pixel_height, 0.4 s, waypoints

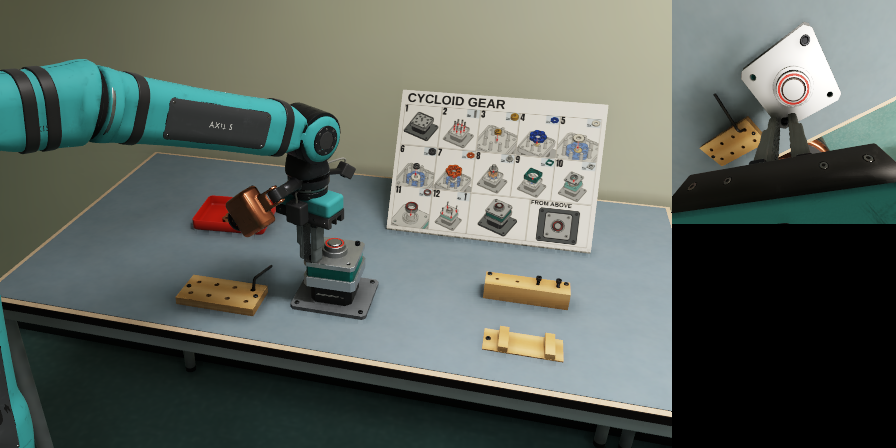R -49 639 1030, 0 100 0, 82 0 -57, 14. Camera 749, 0 49 87, 100 1 0

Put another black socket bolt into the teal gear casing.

R310252110500437500500
